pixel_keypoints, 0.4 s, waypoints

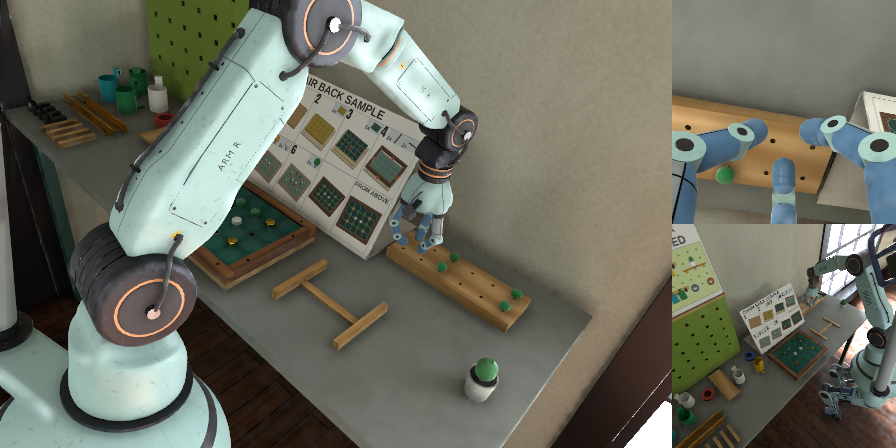R 157 32 974, -12 80 59, -47 -57 67, 27, tips 0 -22 147, 19 11 146, -19 11 146. Base. Camera 678, 12 -80 -59

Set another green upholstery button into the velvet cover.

R623475522615559518599535522t500500500i500500500m500500500 B500500500
